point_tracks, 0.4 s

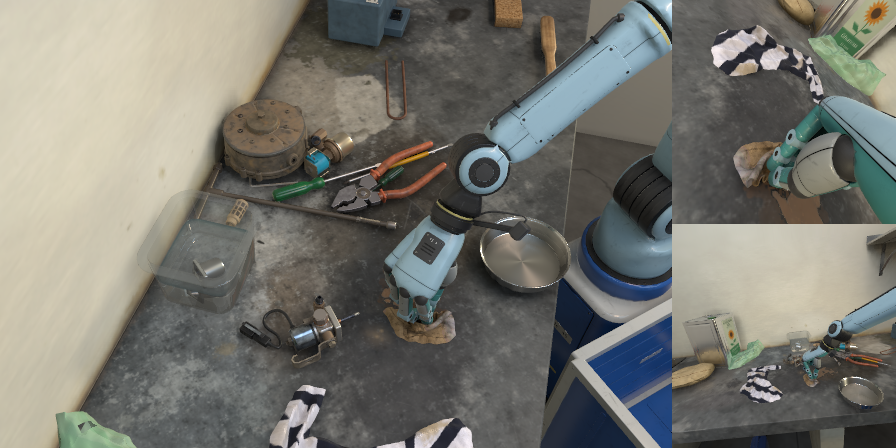R 138 141 1126, 1 64 77, -66 58 -48, 0, tips 18 46 149, 28 57 149, 8 59 150, -12 49 72, -25 48 65. Camera 1826, -1 -64 -77
0: (429.2, 267.0, 1.033)
1: (425.8, 307.5, 1.130)
2: (418.2, 315.6, 1.121)
3: (0.018, 0.046, 0.149)
4: (0.028, 0.057, 0.149)
5: (0.008, 0.059, 0.150)
6: (-0.012, 0.049, 0.072)
7: (-0.025, 0.048, 0.065)

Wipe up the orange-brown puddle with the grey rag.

0: (422.6, 263.6, 1.036)
1: (419.7, 304.5, 1.133)
2: (412.1, 312.5, 1.124)
3: (0.018, 0.054, 0.147)
4: (0.027, 0.054, 0.148)
5: (0.007, 0.054, 0.148)
7: (-0.025, 0.048, 0.064)
